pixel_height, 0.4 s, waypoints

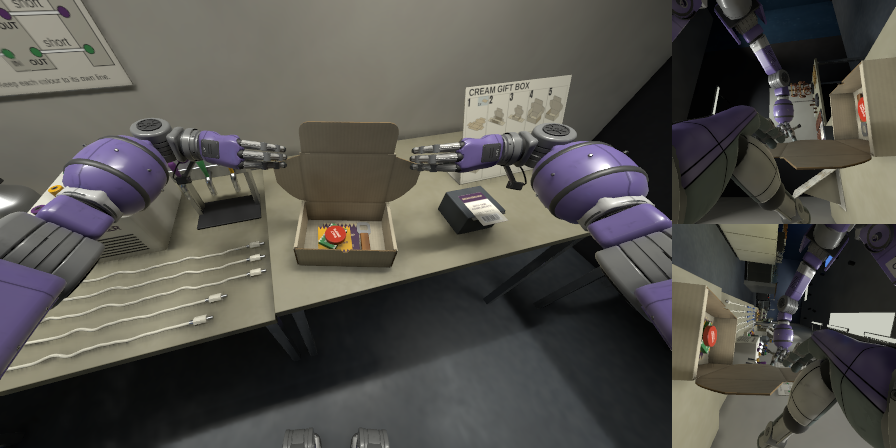R 209 302 442, -72 40 57, -69 -31 -65, 88, tips 15 -5 125, 21 98 126, 4 98 126, -13 99 122. L -154 303 452, 74 41 53, -66 31 68, 87, tips 15 4 125, 21 -98 125, 4 -98 125, -12 -99 122. Base. Head 0 50. Camera 521, 0 77 64, 100 0 0

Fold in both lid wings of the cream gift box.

R419162213500501499499t500500500i500500500m500500500r500499500 L274161212500500500501t500500500i500500500m500500500r500499500 B500500500 E501500
